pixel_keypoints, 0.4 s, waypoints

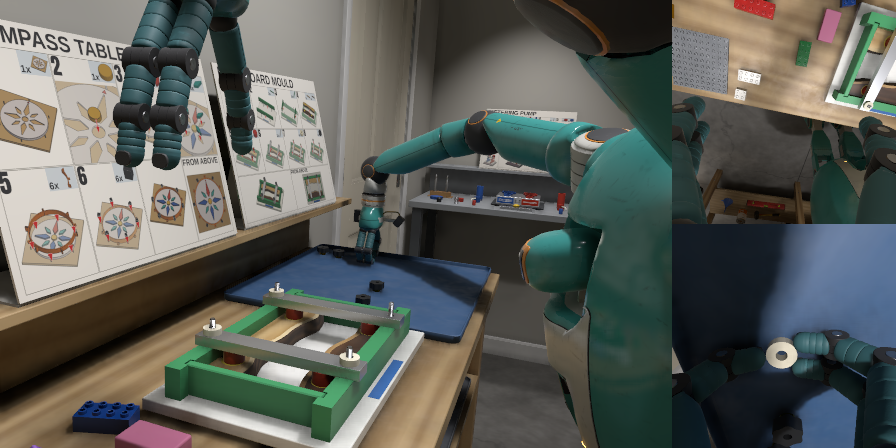R 83 98 1388, -6 98 19, -36 16 -92, 20, tips 0 -23 129, 12 15 130, -12 14 130. L -94 -60 388, -5 98 19, 20 -18 96, 126, tips 0 75 145, 12 -74 147, -12 -74 147. Base. Camera 1218, 5 -98 -19

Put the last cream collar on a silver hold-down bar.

R535486500534552497530557502t500499500i500493500m500494500 L369120501 B500500500
